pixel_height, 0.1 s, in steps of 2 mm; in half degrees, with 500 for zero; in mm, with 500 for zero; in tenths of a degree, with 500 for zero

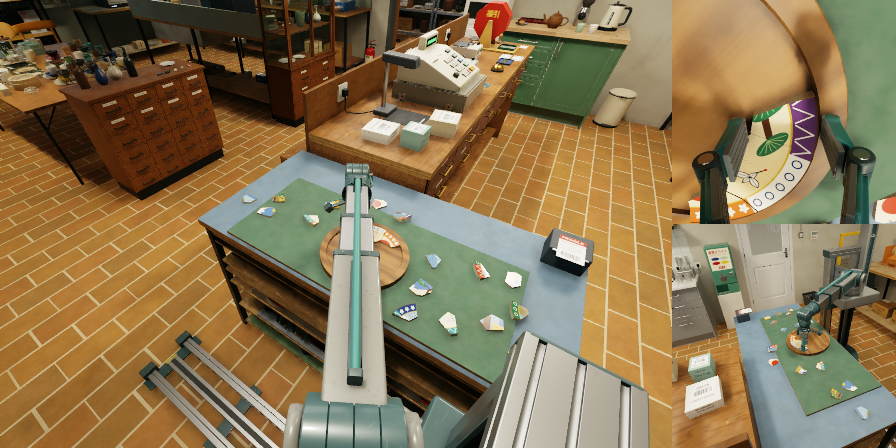R 64 753 792, 0 100 0, -31 0 95, 63. Base. Camera 1601, 0 68 74, 100 0 0

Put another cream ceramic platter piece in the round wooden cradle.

R353228425500500500508
